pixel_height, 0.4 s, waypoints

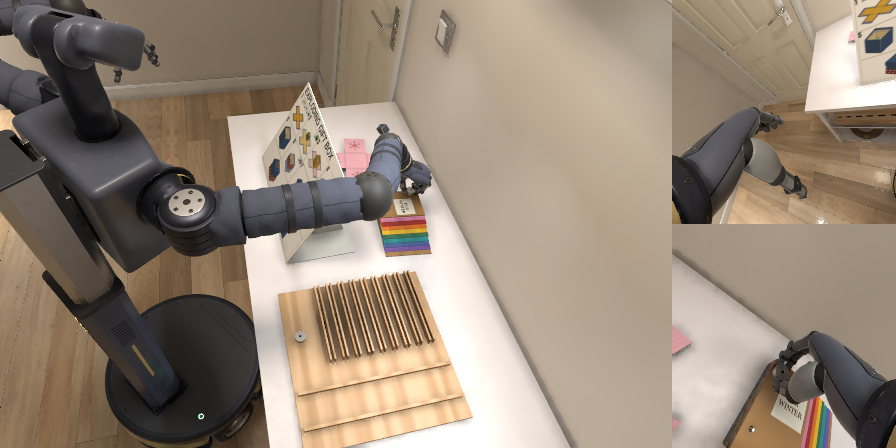R 279 945 901, 0 100 0, 98 0 22, 16, tips 15 32 124, 24 63 125, 6 63 124, -10 43 56, -22 42 51. L -502 720 1095, 0 100 0, -66 0 -75, 96, tips 15 12 123, 21 -106 124, 4 -106 125, -13 -107 122, -28 -104 102. Base. Camera 1002, 5 78 63, 100 -6 0

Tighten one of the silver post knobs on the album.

R410190056500500500509t500495500i500505500m500505500r500500500l500500500 L136069282 B500500500
